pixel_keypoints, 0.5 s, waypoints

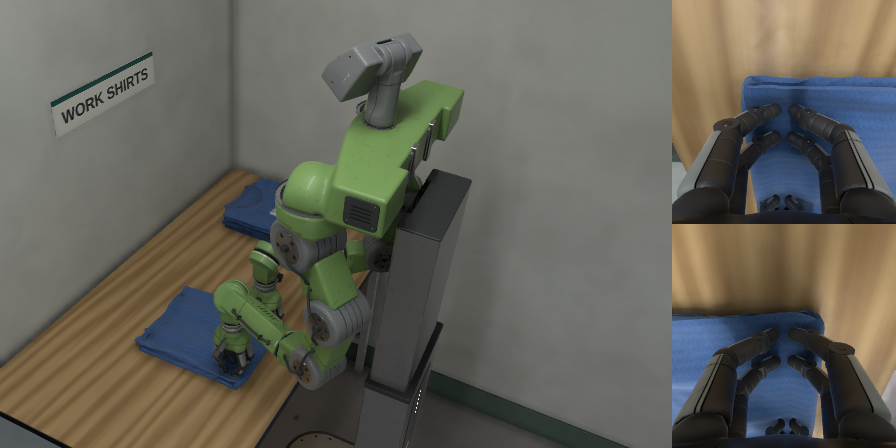R -206 289 1890, -9 80 59, 91 31 -28, 7, tips 18 -11 147, 18 11 147, -18 11 146, -18 -12 146. L -274 378 1759, -9 80 59, -91 -30 27, 6, tips 18 11 147, 18 -11 146, -18 -11 147, -18 11 147. Base. Camera 2195, 9 -80 -59

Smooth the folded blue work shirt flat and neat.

R431604500424646500435653499t500500499i500502501m500500500r500499500 L399664499393707500404714499t500500501i500498501m500499501r500500500 B501500500
